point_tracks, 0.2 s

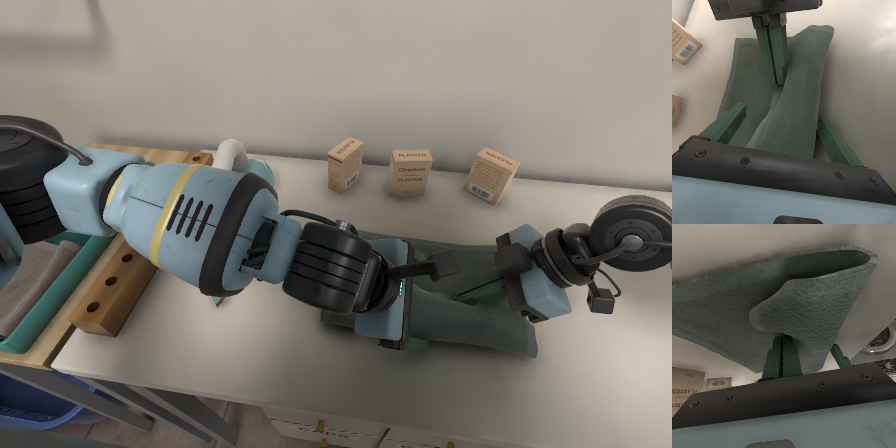R 194 107 482, -56 48 68, -15 74 -65, 2. L 118 109 458, 61 33 72, -14 94 -31, 100. Base. Head 9 49. Camera 1279, 0 -66 -75
0: (547.5, 263.5, 0.400)
1: (465.3, 288.8, 0.489)
2: (466.9, 301.9, 0.474)
10: (374.9, 284.3, 0.372)
11: (416.5, 345.8, 0.440)
12: (421.6, 259.2, 0.477)
base: (0.000, 0.000, 0.000)
head: (0.152, 0.849)

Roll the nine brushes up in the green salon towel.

0: (546.9, 264.4, 0.401)
1: (465.2, 290.2, 0.489)
2: (466.7, 302.4, 0.476)
10: (375.7, 279.9, 0.379)
11: (416.8, 342.5, 0.442)
12: (420.0, 268.3, 0.484)
head: (0.154, 0.849)
